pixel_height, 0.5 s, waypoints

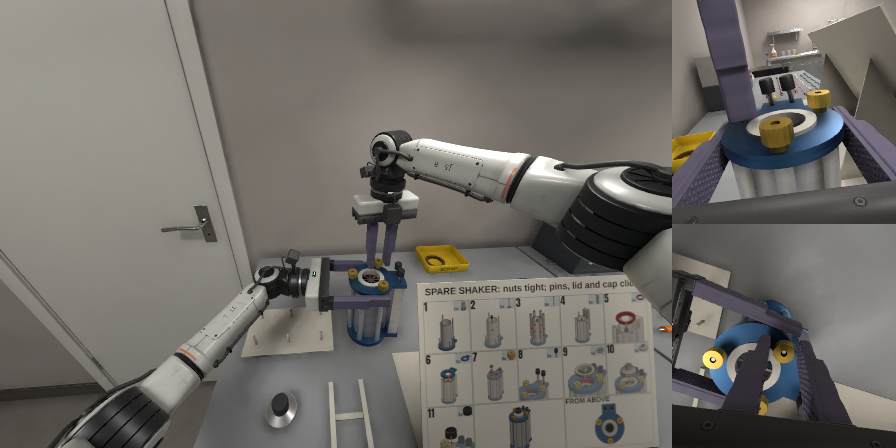R 101 339 433, 0 100 0, 97 0 24, 29. L 102 373 396, 100 0 0, 0 0 -100, 100. Base. Camera 537, 0 48 88, 100 0 0

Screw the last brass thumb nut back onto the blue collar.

R377260198500566500484 L379282163500500500490 B500500500
